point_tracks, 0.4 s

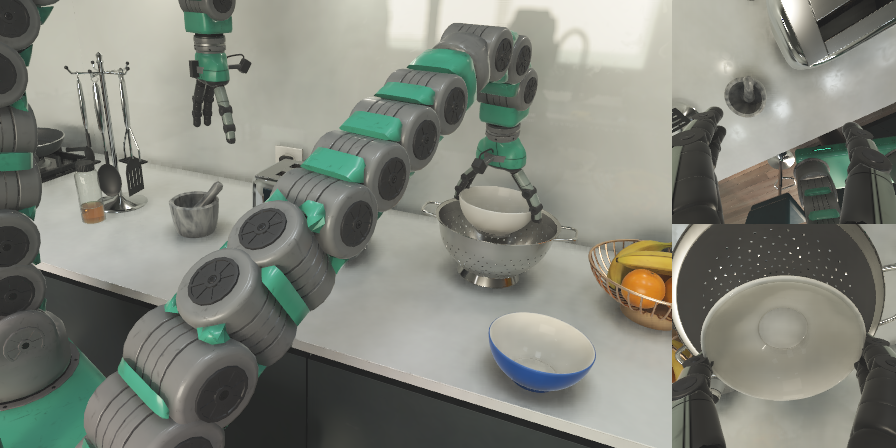R 316 -38 1054, 10 83 56, -72 -32 61, 126, tips 0 -81 141, 12 81 142, -12 81 142. L -243 -195 1085, -3 91 41, 55 36 -75, 126, tips 0 75 145, 12 -74 147, -12 -74 147. Camera 545, 3 -91 -41
0: (500.4, 148.3, 0.987)
1: (531.4, 215.1, 1.009)
2: (464.0, 192.7, 1.098)
3: (0.000, -0.081, 0.141)
4: (0.012, 0.081, 0.142)
5: (-0.012, 0.081, 0.142)
10: (210.4, 65.0, 1.035)
11: (229.2, 134.8, 1.030)
12: (201.3, 118.6, 1.140)
13: (0.000, 0.075, 0.145)
14: (0.012, -0.074, 0.147)
15: (-0.012, -0.074, 0.147)

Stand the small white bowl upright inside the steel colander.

0: (500.5, 149.5, 0.986)
1: (531.5, 216.4, 1.008)
2: (464.0, 193.9, 1.098)
3: (0.000, -0.046, 0.150)
4: (0.012, 0.051, 0.151)
5: (-0.012, 0.051, 0.151)
10: (210.3, 65.0, 1.035)
11: (229.1, 134.8, 1.030)
12: (201.2, 118.6, 1.140)
